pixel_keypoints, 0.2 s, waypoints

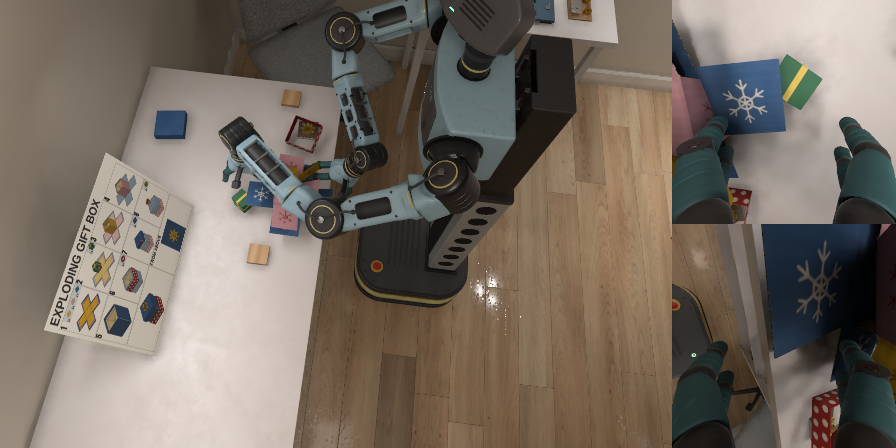R -26 -119 1448, -51 23 83, -84 -34 -42, 112, tips 19 -66 131, 19 66 131, -19 66 131, -19 -66 131. L -239 -130 1395, -2 37 93, -98 -19 5, 112, tips 18 66 131, 19 -66 131, -19 -66 131, -19 66 131. Base. Camera 2118, 2 -37 -93

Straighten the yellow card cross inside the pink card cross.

R512413503509446502470420503i500500500m500500500r500500500 L408392502392418502437431502t500500500i500501500m500499499r500499499 B500500500
